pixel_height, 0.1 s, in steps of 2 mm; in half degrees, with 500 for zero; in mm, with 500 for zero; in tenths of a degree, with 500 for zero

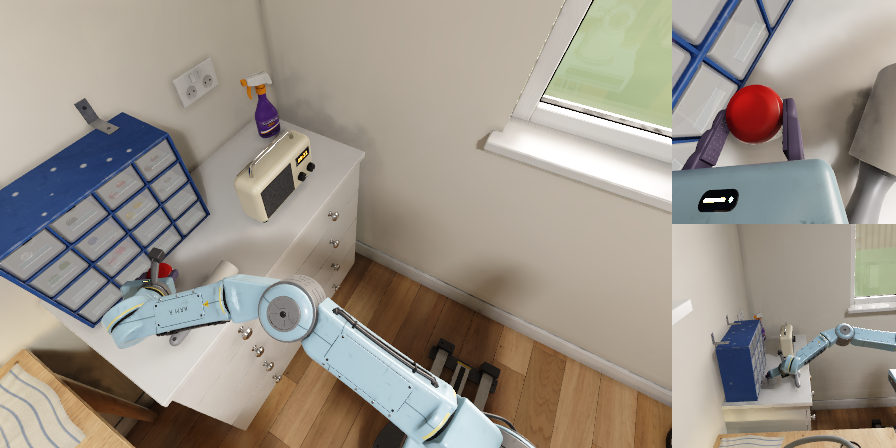R -416 736 390, -8 57 82, 100 0 10, 61. Base. Camera 1607, -1 81 59, 100 2 0

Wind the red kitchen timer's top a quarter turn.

R171274434499500499511 B500500500
